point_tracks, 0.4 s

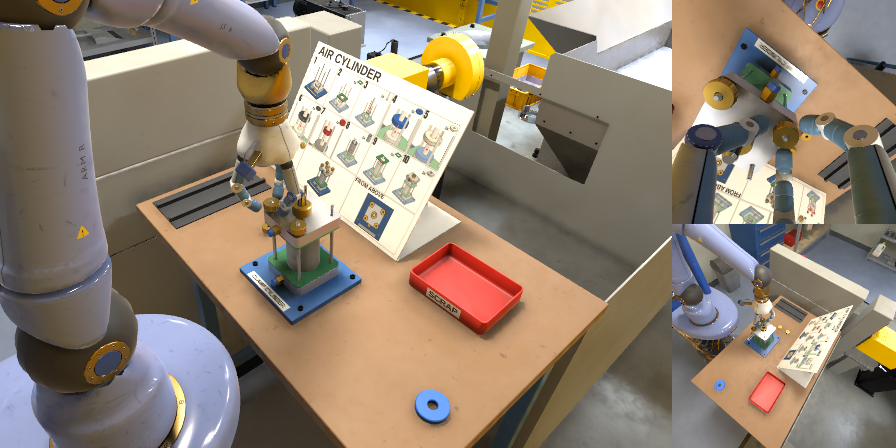R -102 -36 797, -3 77 64, -73 -45 51, 34, tips 0 -25 147, 22 13 146, -22 12 146. Base. Camera 646, 3 -77 -64
0: (267.0, 134.5, 0.721)
1: (282.7, 207.7, 0.783)
2: (260.5, 193.2, 0.811)
3: (0.000, -0.025, 0.147)
4: (0.022, 0.013, 0.146)
5: (-0.022, 0.012, 0.146)
base: (0.000, 0.000, 0.000)

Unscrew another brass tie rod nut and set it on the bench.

0: (266.2, 134.6, 0.721)
1: (270.2, 211.2, 0.776)
2: (271.3, 190.5, 0.819)
3: (0.000, -0.026, 0.147)
4: (0.021, 0.013, 0.146)
